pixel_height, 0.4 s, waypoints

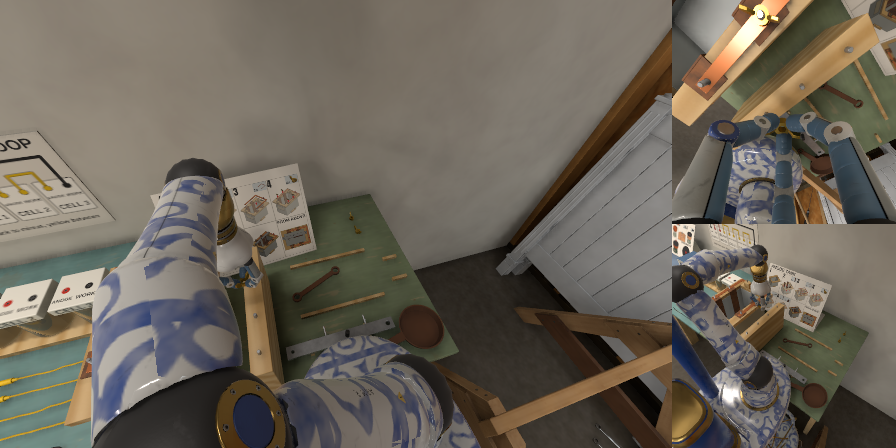R -193 498 296, 0 100 0, 81 0 59, 11, tips 0 -14 146, 10 6 145, -13 7 146. Base. Camera 773, 0 74 67, 100 0 0

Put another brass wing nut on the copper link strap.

R233285274500392500490t500512494i490495495m515488490 B500500500
